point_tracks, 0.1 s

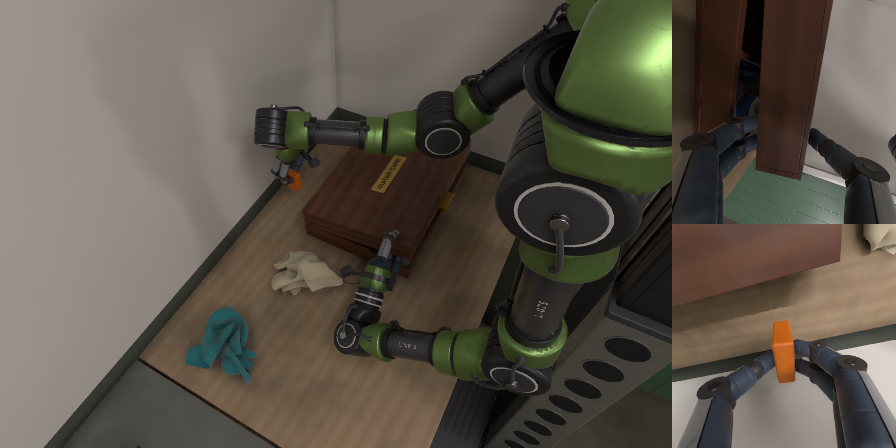R -116 -130 1189, -12 51 85, -61 64 -47, 15, tips 0 -16 144, 12 16 147, -12 16 147. L 136 50 1072, 43 -58 69, -6 -78 -62, 45, tips 0 32 145, 12 -31 146, -12 -30 146. Base. Camera 983, -3 -61 -79
0: (291.5, 141.2, 1.086)
1: (293.9, 168.1, 1.197)
2: (285.0, 176.1, 1.181)
3: (0.000, -0.016, 0.144)
4: (0.012, 0.016, 0.147)
5: (-0.012, 0.016, 0.147)
10: (374.6, 279.3, 0.989)
11: (394.3, 233.8, 1.052)
12: (393.7, 255.2, 1.093)
13: (0.000, 0.032, 0.145)
14: (0.012, -0.031, 0.146)
15: (-0.012, -0.030, 0.146)
base: (0.000, 0.000, 0.000)

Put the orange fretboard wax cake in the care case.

0: (298.1, 127.3, 1.063)
1: (298.5, 158.2, 1.170)
2: (293.5, 163.0, 1.160)
3: (0.000, -0.003, 0.139)
4: (0.012, 0.004, 0.142)
5: (-0.012, 0.005, 0.142)
10: (374.1, 278.7, 0.989)
11: (393.8, 236.0, 1.057)
12: (393.2, 252.6, 1.088)
13: (0.000, 0.022, 0.143)
14: (0.012, -0.020, 0.144)
15: (-0.012, -0.020, 0.144)
